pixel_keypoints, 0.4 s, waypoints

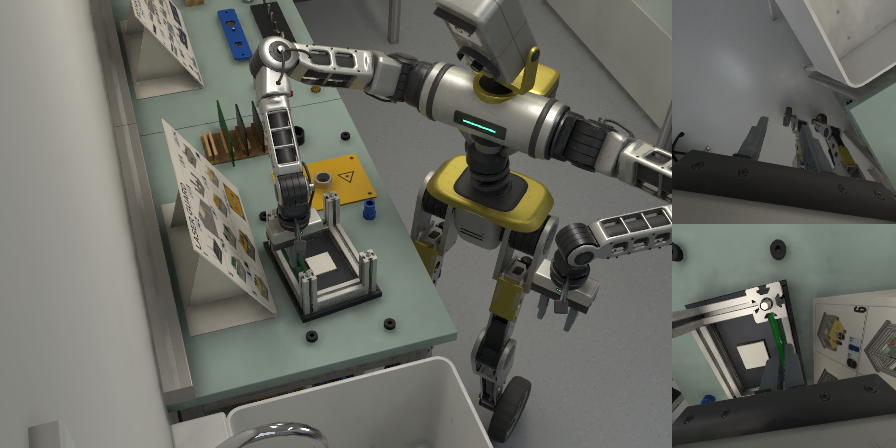R -86 78 1837, 0 70 72, -92 29 -28, 4. L 423 181 1642, 0 70 72, -84 -39 38, 44. Base. Camera 1475, 0 -70 -72

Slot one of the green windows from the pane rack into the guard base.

R457494501464551500455554501 L728578500 B500500500
